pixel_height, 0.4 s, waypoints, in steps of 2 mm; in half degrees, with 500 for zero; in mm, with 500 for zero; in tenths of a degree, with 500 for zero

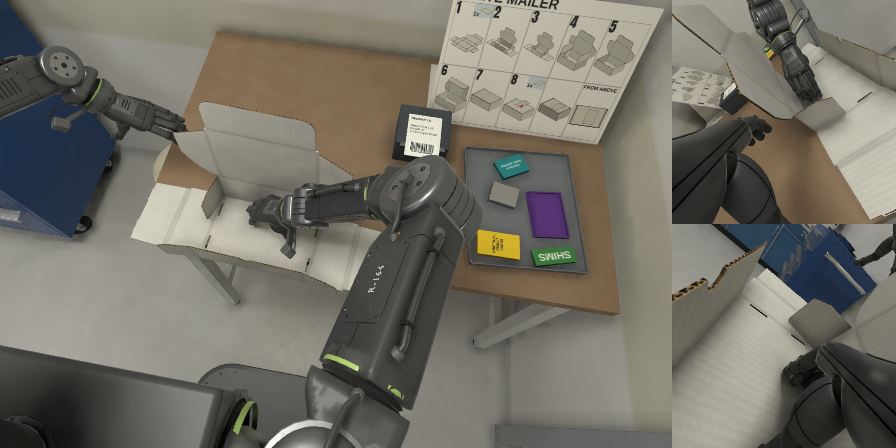R -134 839 372, -3 100 2, -89 -3 45, 81, tips 13 -11 103, 17 86 105, 3 80 104, -11 87 102, -24 85 87. L -373 721 512, 0 100 0, -100 0 9, 81, tips 13 31 89, 18 -110 90, 4 -110 91, -10 -111 87, -26 -106 69. Base. Camera 1652, 1 91 42, 100 -1 0

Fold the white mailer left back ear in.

R269231402499495499499t499505501i500500500m500506501r500500500l500501500 L128173446500486500500t500500500i500500500m500500500r500500500l499500501 B500500500
